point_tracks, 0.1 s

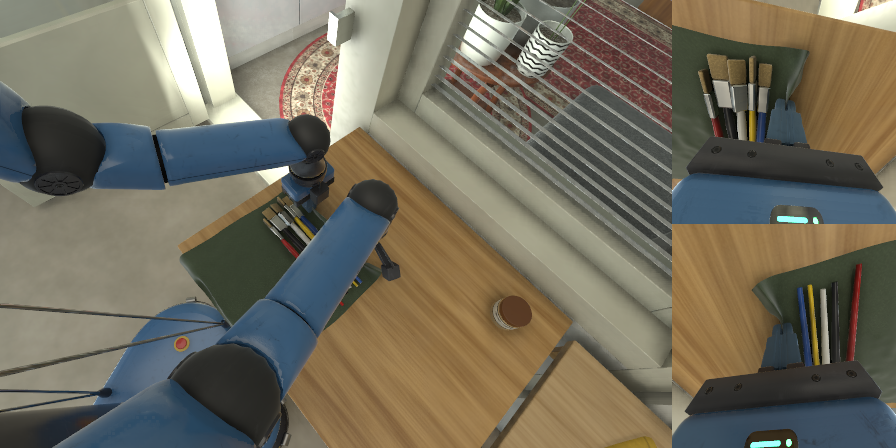R 39 62 708, -6 41 91, -76 57 -31, 2. L -60 -45 748, -6 41 91, 76 -57 31, 2. Base. Camera 679, 9 -43 -90
0: (361.6, 230.4, 0.599)
1: (357.7, 249.5, 0.712)
2: (349.9, 255.8, 0.705)
10: (307.1, 173.0, 0.639)
11: (311.8, 199.9, 0.751)
12: (304.0, 205.4, 0.745)
base: (0.000, 0.000, 0.000)

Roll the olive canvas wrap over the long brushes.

0: (364.0, 228.3, 0.601)
1: (360.9, 246.7, 0.714)
2: (353.9, 252.5, 0.709)
10: (309.3, 171.5, 0.641)
11: (314.9, 197.8, 0.754)
12: (307.8, 202.9, 0.749)
